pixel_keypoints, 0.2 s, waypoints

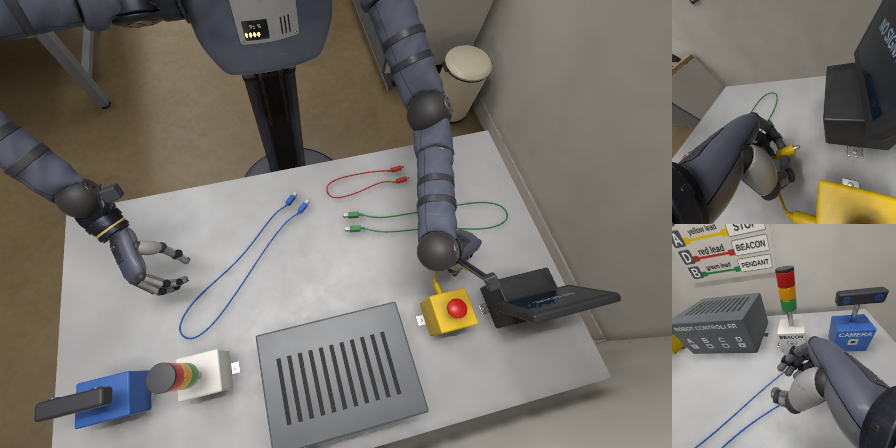R -319 95 702, 68 26 69, 3 92 -38, 26, tips 15 26 124, 21 67 125, 4 68 125, -12 68 122, -28 70 109. L 295 97 801, 15 56 82, -67 66 -33, 2, tips 18 -34 106, 19 -58 108, 7 -44 67, -10 -40 60, -21 -40 54. Base. Camera 826, 2 -38 -92

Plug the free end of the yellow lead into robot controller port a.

R281550500348553499344581502t500499500i500500501m500500500l500499500 L632519498621562500624556497t500492496i501507496m500500497r500499498l500499498 B500500500
